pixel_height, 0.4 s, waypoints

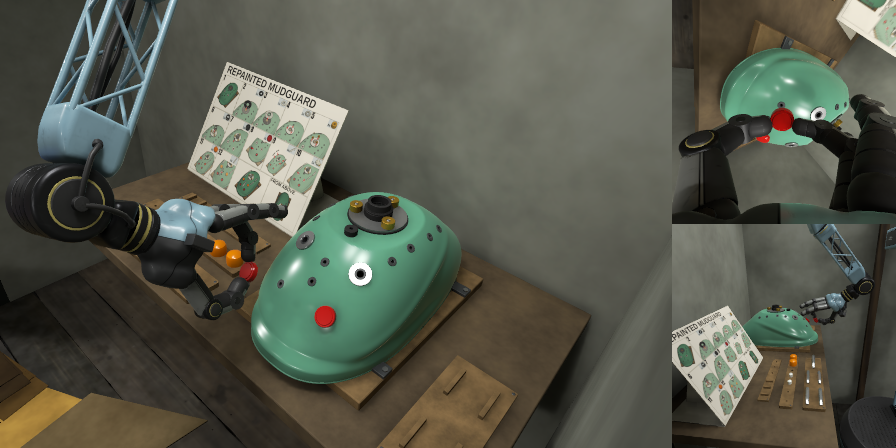R -100 463 536, 62 66 43, 15 -63 76, 24, tips 0 -27 158, 30 95 176, 0 20 160, -30 95 176. Base. Camera 626, 4 57 82, 100 -7 0

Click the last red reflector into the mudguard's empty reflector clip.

R253272156503501496486t500504498i500500500m500495497r500500500 B500500500
